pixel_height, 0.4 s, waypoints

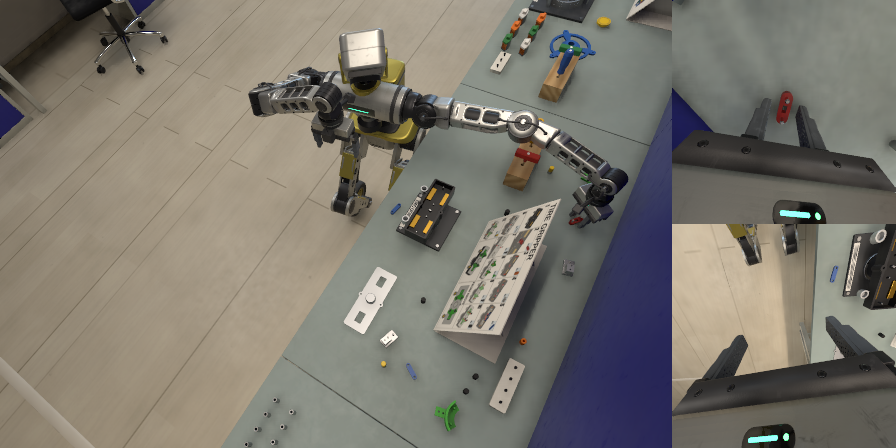R -130 1012 798, 0 100 0, 91 0 -41, 110. L 614 1298 655, -10 99 -3, -31 0 95, 36. Base. Camera 1316, -12 88 47, 99 13 0

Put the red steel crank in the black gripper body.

R337147304 L577218016500500500500 B500500500
